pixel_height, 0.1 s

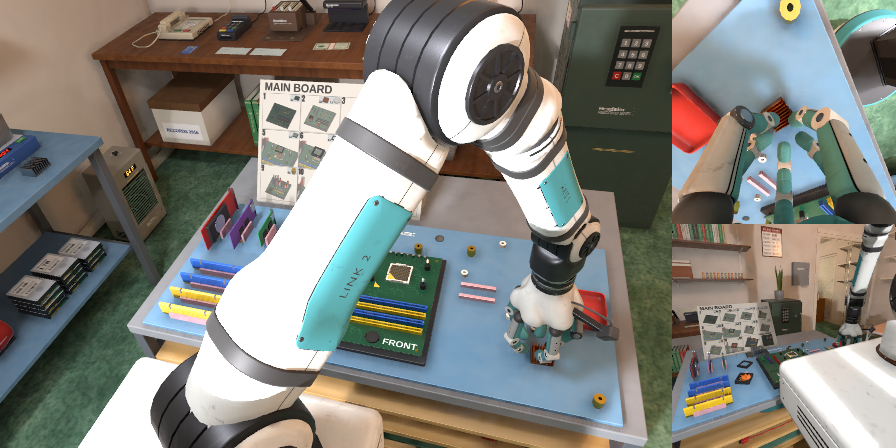R 266 745 520, 0 100 0, -96 0 27, 30, tips 0 -23 147, 22 -7 147, 13 19 147, -13 18 147, -22 -7 147. Base. Camera 792, -7 65 75, 100 10 0

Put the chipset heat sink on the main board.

R535340048500500500490t500505500i495502500m497495500r503495500l505502500 B500500500
